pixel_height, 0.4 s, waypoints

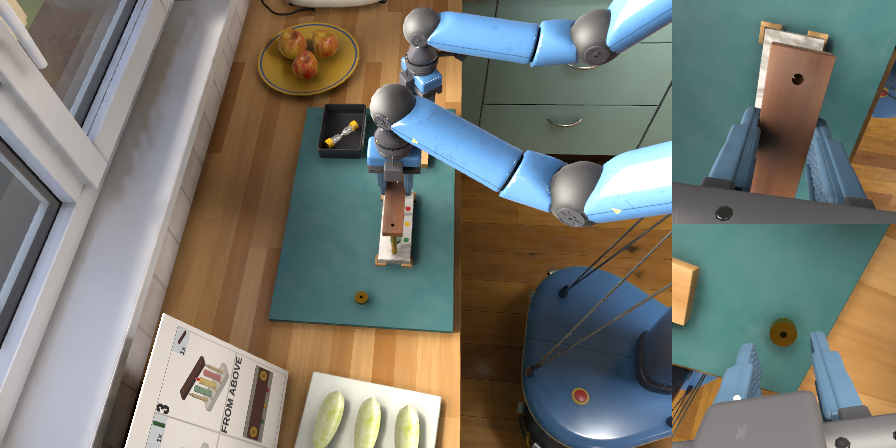R 84 999 918, 0 100 0, -43 0 90, 42. L 14 929 652, 0 100 0, 99 0 -11, 37. Camera 1066, -9 85 52, 99 11 0

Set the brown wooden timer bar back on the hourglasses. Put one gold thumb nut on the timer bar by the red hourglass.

L396187129500500500495
